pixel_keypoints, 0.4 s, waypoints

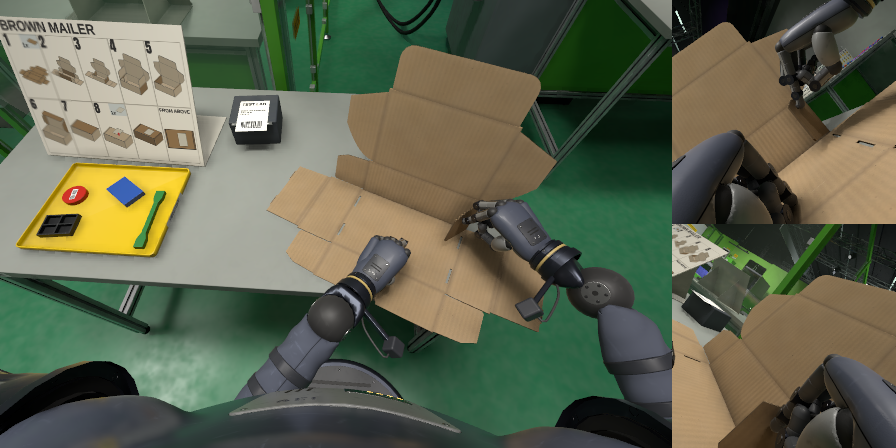R 261 -3 588, -32 -7 95, -38 -91 -19, 0, tips 21 44 80, 17 49 125, 6 44 74, -10 40 66, -22 39 60. L 137 70 621, 42 0 91, -49 84 23, 0, tips 21 -44 80, 17 -51 125, 6 -44 74, -10 -40 66, -22 -39 60. Camera 1375, 0 -53 -85

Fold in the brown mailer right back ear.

R670487515624490517622476519t500500500i499501500m500500500r500500500l500500501 L549561516561557513566545514t501500500i500498500m500500500r500500500l500500501
